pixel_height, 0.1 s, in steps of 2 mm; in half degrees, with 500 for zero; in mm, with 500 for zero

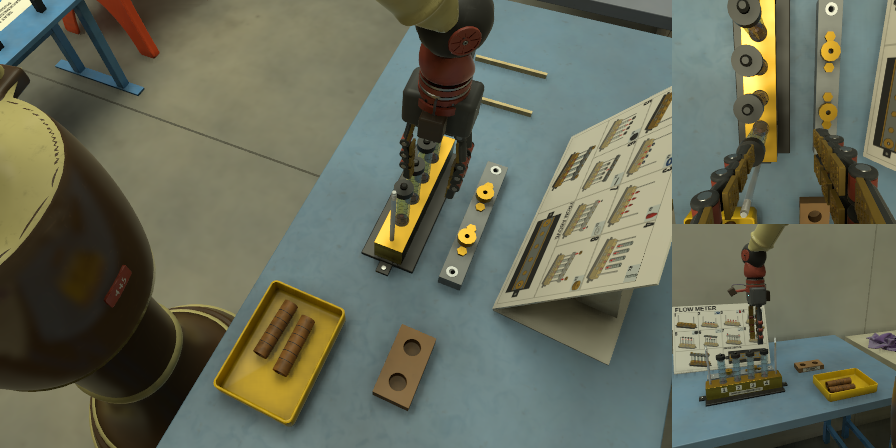R 102 649 475, 0 100 0, 92 0 -40, 58. Camera 1668, -6 86 52, 100 7 0

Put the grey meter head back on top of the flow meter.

R452173507500470500499
